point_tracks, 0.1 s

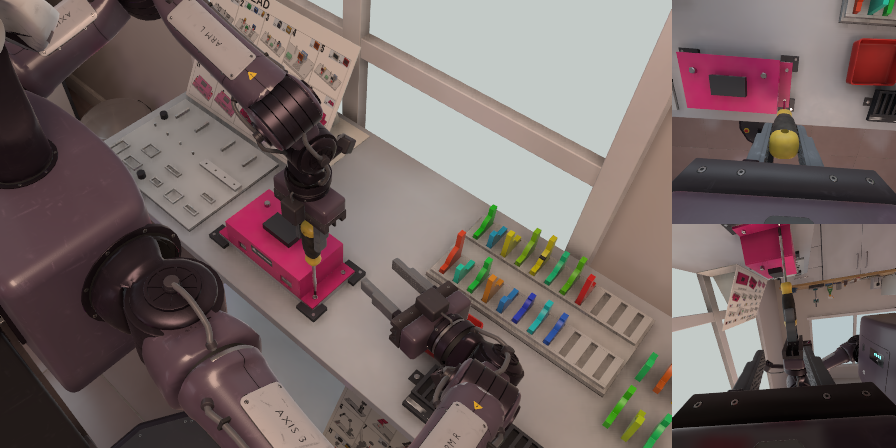R 71 79 970, -62 -57 54, -78 45 -43, 50. L -40 21 1070, 0 63 78, 72 54 -44, 31. Base. Camera 1038, 0 -63 -77
0: (441.4, 329.9, 0.906)
1: (401.0, 265.0, 0.985)
2: (365.1, 288.4, 0.955)
10: (307.8, 185.8, 0.977)
11: (321.4, 244.5, 1.059)
12: (299.3, 227.3, 1.082)
base: (0.000, 0.000, 0.000)

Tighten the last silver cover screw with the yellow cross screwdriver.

0: (441.3, 330.0, 0.906)
1: (400.9, 265.1, 0.986)
2: (365.0, 288.5, 0.955)
10: (307.1, 186.5, 0.977)
11: (316.0, 238.0, 1.068)
12: (304.2, 235.3, 1.072)
